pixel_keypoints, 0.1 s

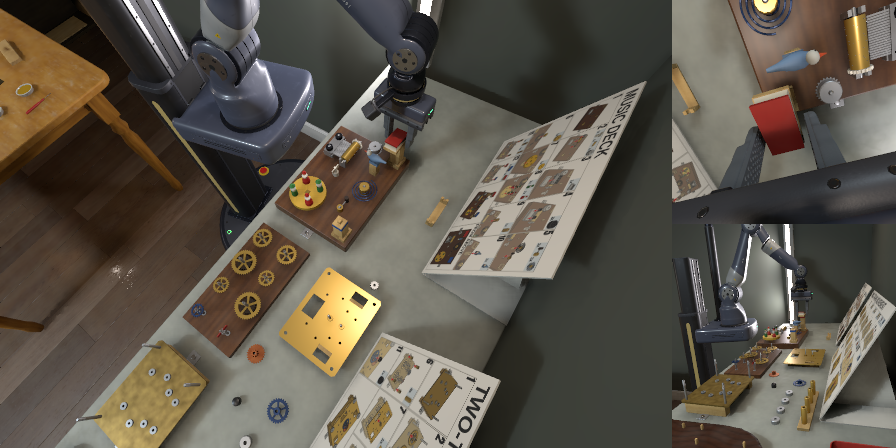R 139 -192 733, 8 42 91, -81 -50 30, 41. Base. Camera 720, -8 -42 -90

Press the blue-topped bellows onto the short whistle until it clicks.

R567303493 B500500500
